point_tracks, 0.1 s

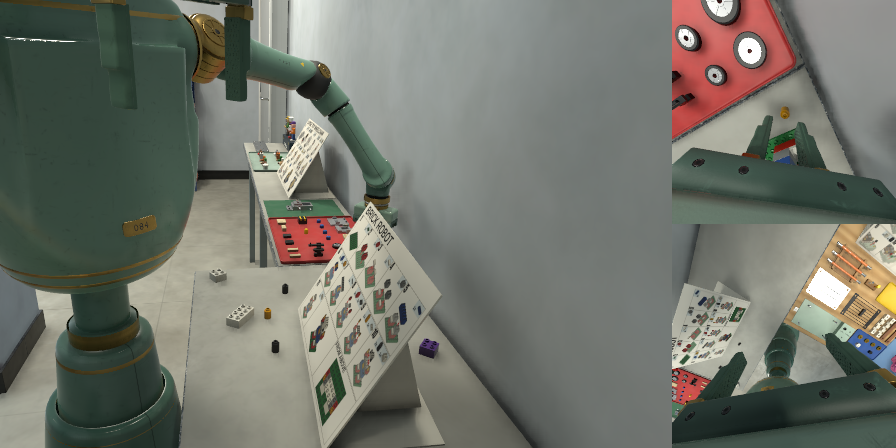R -131 -117 414, -6 94 34, -56 26 -79, 110. L 100 68 1306, -5 94 34, 87 21 -44, 32. Base. Camera 567, 6 -94 -34
0: (176.8, -69.4, 0.373)
1: (238.1, 86.6, 0.466)
2: (116.0, 91.4, 0.363)
10: (375.2, 206.1, 1.265)
11: (380.2, 249.9, 1.294)
12: (363.1, 245.5, 1.317)
base: (0.000, 0.000, 0.000)

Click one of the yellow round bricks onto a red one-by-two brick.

0: (176.9, -69.1, 0.373)
1: (238.1, 86.9, 0.466)
2: (116.1, 91.8, 0.363)
10: (375.1, 207.8, 1.267)
11: (380.1, 251.5, 1.296)
12: (363.1, 247.1, 1.319)
